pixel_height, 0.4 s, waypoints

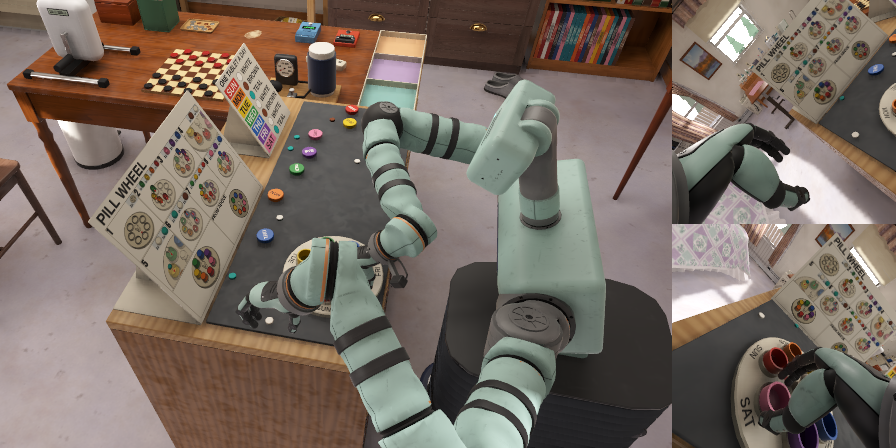R 41 834 642, -1 100 0, -96 -1 29, 45, tips 13 11 104, 18 68 106, 4 68 105. L -89 672 444, 1 100 0, 96 0 -29, 45, tips 13 -11 105, 18 -69 106, 3 -68 105. Camera 881, 1 72 70, 100 -1 0

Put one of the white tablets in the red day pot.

R342273089500500500501t500500500i500500500m500500500 L273321209500500500501t500501500i500500500m500500501
